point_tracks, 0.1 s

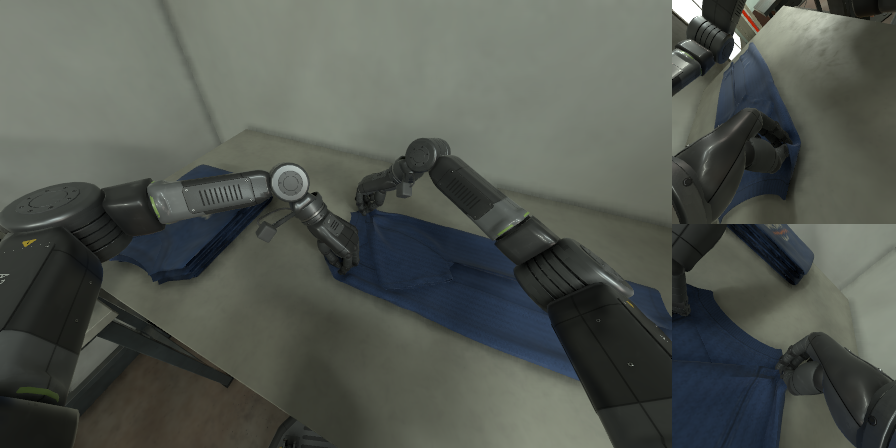R 93 -35 634, 1 67 74, -90 -31 30, 0, tips 16 55 118, 22 57 126, 4 57 125, -12 51 121, -28 53 109. L 4 96 513, 2 67 74, -90 -31 30, 0, tips 15 -51 119, 22 -58 126, 4 -55 124, -13 -51 122, -27 -54 110. Base. Head 5 38. Camera 461, -1 -67 -74
0: (372.7, 175.3, 0.545)
1: (371.3, 211.6, 0.631)
2: (364.6, 209.5, 0.637)
3: (0.016, 0.055, 0.118)
4: (0.022, 0.057, 0.126)
5: (0.004, 0.057, 0.125)
6: (-0.012, 0.051, 0.121)
7: (-0.028, 0.053, 0.109)
10: (335.7, 230.8, 0.424)
11: (332.6, 263.2, 0.516)
12: (340.5, 266.4, 0.510)
13: (0.015, -0.051, 0.119)
14: (0.022, -0.058, 0.126)
15: (0.004, -0.055, 0.124)
16: (-0.013, -0.051, 0.122)
17: (-0.027, -0.054, 0.110)
base: (0.000, 0.000, 0.000)
head: (0.089, 0.663)

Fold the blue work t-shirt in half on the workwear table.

0: (371.5, 171.4, 0.540)
1: (370.5, 208.6, 0.625)
2: (363.8, 206.6, 0.631)
3: (0.021, 0.080, 0.101)
4: (0.020, 0.032, 0.113)
5: (0.005, 0.045, 0.119)
6: (-0.012, 0.050, 0.121)
10: (334.8, 226.5, 0.416)
11: (331.6, 260.2, 0.508)
12: (339.6, 263.5, 0.502)
13: (0.021, -0.080, 0.100)
14: (0.020, -0.032, 0.113)
15: (0.004, -0.043, 0.118)
16: (-0.013, -0.052, 0.122)
17: (-0.027, -0.053, 0.110)
base: (0.000, 0.000, 0.001)
